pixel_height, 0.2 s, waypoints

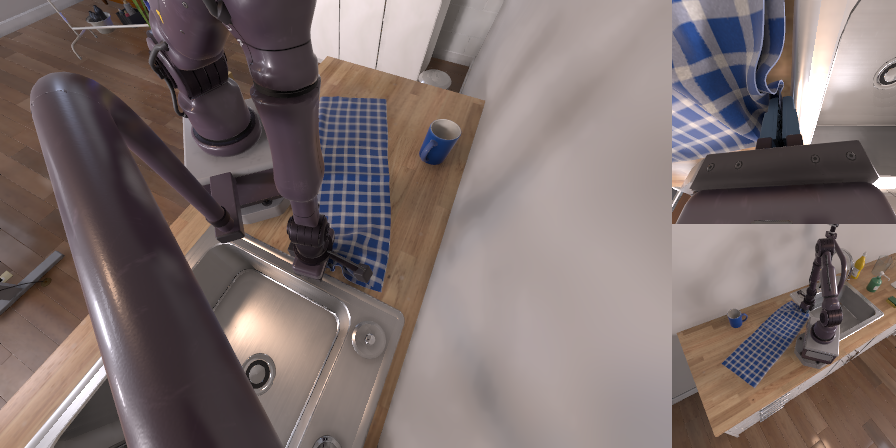R -40 484 143, 0 100 1, -28 1 -96, 3. Camera 506, 0 90 45, 100 0 0

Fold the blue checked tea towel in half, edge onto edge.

R317264019499477500497
